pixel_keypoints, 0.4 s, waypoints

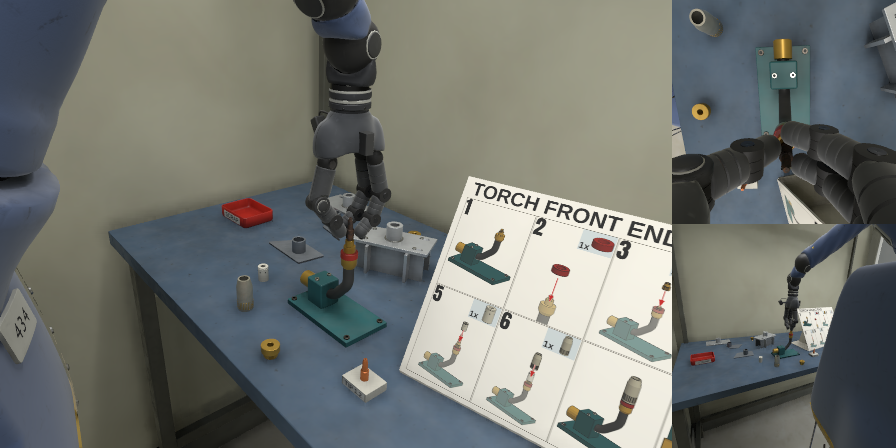R 16 1 772, -2 92 40, 83 -21 52, 3, tips 0 -14 176, 15 7 175, -15 17 178. Camera 495, 2 -91 -41

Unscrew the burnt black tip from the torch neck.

R513386501500501502520497500t500496500i500510502m500500500
